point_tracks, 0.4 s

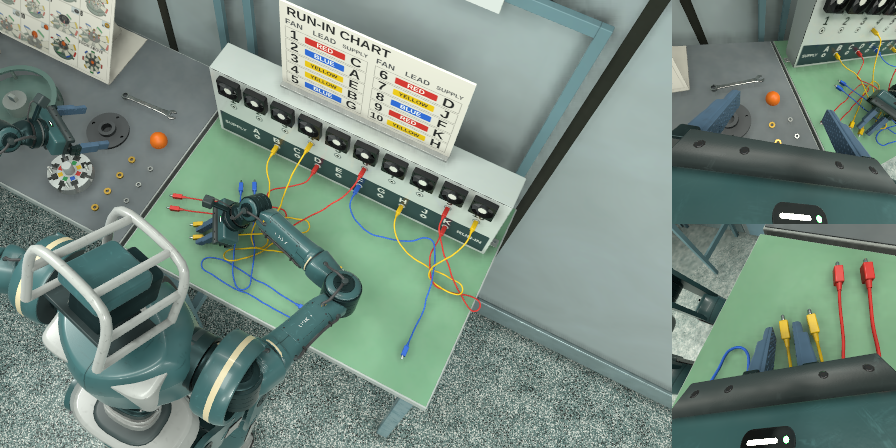R -345 29 1712, -74 33 59, -7 -91 42, 24. L -589 -234 1611, 67 -20 71, 57 75 -33, 110. Base. Camera 1593, 4 -43 -90
0: (230.7, 218.9, 1.641)
1: (200.3, 242.3, 1.702)
2: (200.6, 226.8, 1.721)
10: (42.0, 131.1, 1.526)
11: (103.3, 145.4, 1.590)
12: (79.0, 107.5, 1.633)
base: (0.000, 0.000, 0.000)

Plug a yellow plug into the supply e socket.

0: (230.1, 219.3, 1.643)
1: (199.9, 238.4, 1.710)
2: (200.1, 231.3, 1.718)
10: (42.0, 131.1, 1.526)
11: (103.3, 145.4, 1.590)
12: (79.0, 107.4, 1.633)
